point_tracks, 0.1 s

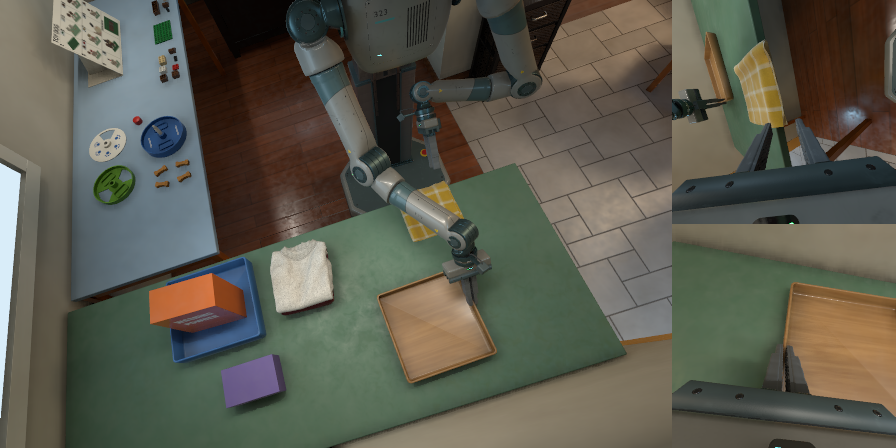R 424 237 1155, 30 80 52, -94 34 2, 6. L 361 -217 1354, 25 93 26, 0 -27 96, 44. Base. Camera 1244, -16 -37 -91
0: (466.4, 270.6, 1.093)
1: (474.8, 297.5, 1.155)
2: (467.0, 300.3, 1.156)
10: (427.5, 131.0, 1.323)
11: (431.4, 162.8, 1.384)
12: (435.9, 164.8, 1.323)
base: (0.000, 0.000, 0.000)

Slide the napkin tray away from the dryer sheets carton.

0: (475.0, 261.4, 1.100)
1: (482.2, 288.9, 1.161)
2: (476.1, 291.0, 1.162)
10: (427.4, 131.1, 1.323)
11: (431.3, 162.8, 1.385)
12: (435.8, 164.8, 1.323)
